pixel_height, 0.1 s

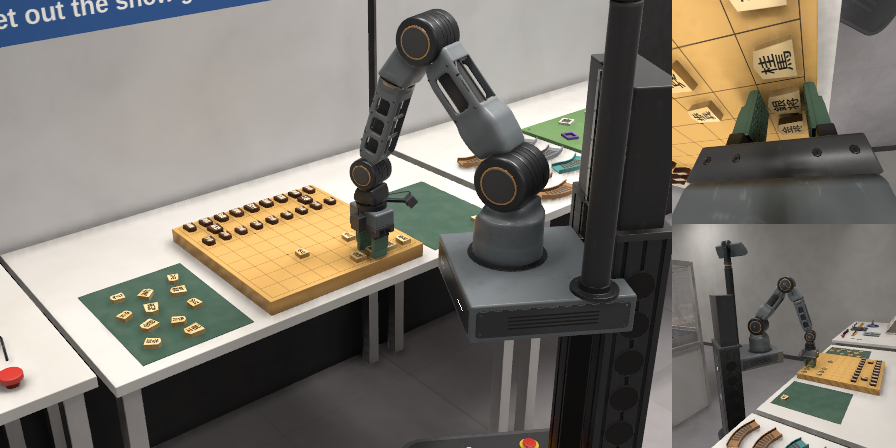R 55 921 1778, 1 100 0, 59 0 -81, 42. Base. Camera 968, -1 44 90, 100 3 0

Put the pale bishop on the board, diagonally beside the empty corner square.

R371244053500500500506 B500500500
